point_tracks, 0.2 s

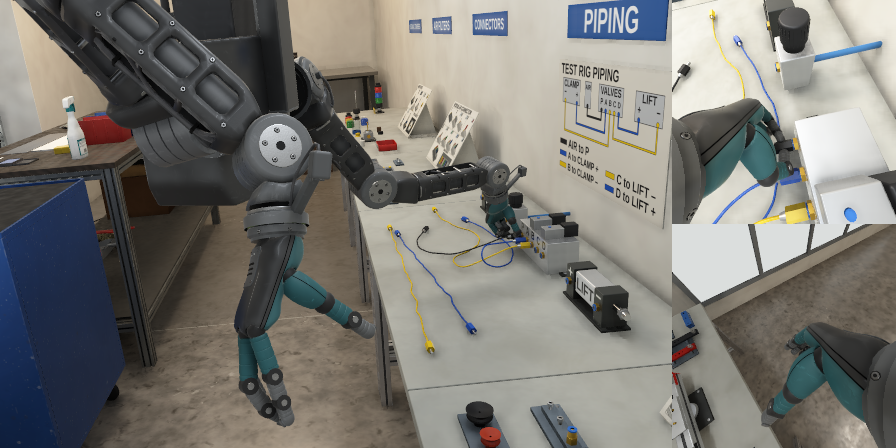R -11 142 587, 62 77 12, -68 61 -40, 96, tips 15 -12 123, 21 106 124, 4 106 125, -13 107 122. L 508 44 1699, 47 88 -10, 14 -18 -97, 4, tips 16 -32 107, 18 -59 109, 7 -45 63, -11 -43 56. Base. Camera 1447, -9 -95 -31
0: (245.1, 274.4, 0.573)
1: (363.3, 327.8, 0.610)
2: (281.0, 412.0, 0.564)
3: (0.015, -0.012, 0.123)
4: (0.021, 0.106, 0.124)
5: (0.004, 0.106, 0.125)
6: (-0.013, 0.107, 0.122)
10: (493.6, 201.5, 1.711)
11: (516.5, 237.9, 1.687)
12: (512.7, 239.3, 1.711)
13: (0.016, -0.032, 0.107)
14: (0.018, -0.059, 0.109)
15: (0.007, -0.045, 0.063)
16: (-0.011, -0.043, 0.056)
base: (0.000, 0.000, 0.000)

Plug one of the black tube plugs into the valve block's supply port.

0: (244.7, 274.4, 0.573)
1: (362.8, 327.9, 0.610)
2: (280.4, 412.0, 0.564)
10: (492.9, 201.9, 1.712)
11: (516.3, 238.2, 1.684)
12: (511.4, 239.9, 1.715)
13: (0.016, -0.026, 0.107)
14: (0.017, -0.066, 0.108)
15: (0.007, -0.044, 0.065)
16: (-0.011, -0.042, 0.058)
